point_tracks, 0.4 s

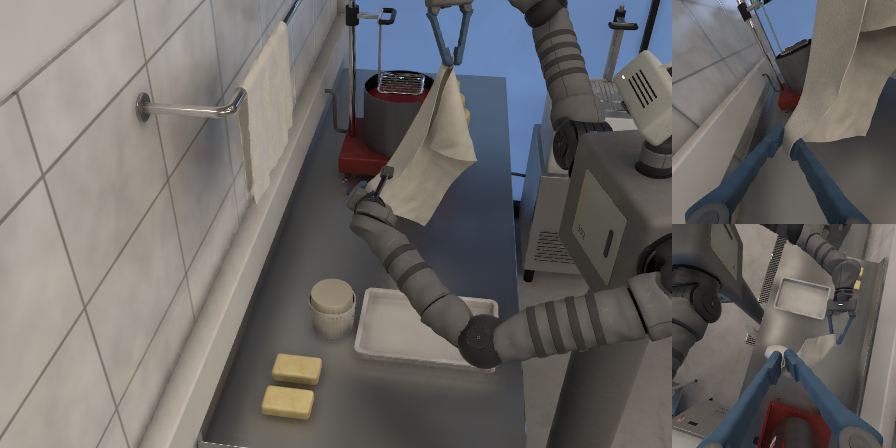R 259 -365 1566, 9 97 24, -97 14 -21, 2. L 69 -83 1687, -3 -32 95, 84 51 20, 2. Camera 1168, -2 -80 -60
0: (448.5, 3.3, 1.538)
1: (455.9, 58.8, 1.569)
2: (446.6, 59.7, 1.564)
10: (367.5, 203.5, 1.573)
11: (367.5, 190.9, 1.689)
12: (360.0, 186.2, 1.684)

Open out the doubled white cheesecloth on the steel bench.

0: (463.7, 19.1, 1.592)
1: (467.9, 71.1, 1.644)
2: (460.2, 72.4, 1.639)
10: (365.1, 187.5, 1.585)
11: (357.2, 179.7, 1.702)
12: (352.0, 173.7, 1.696)
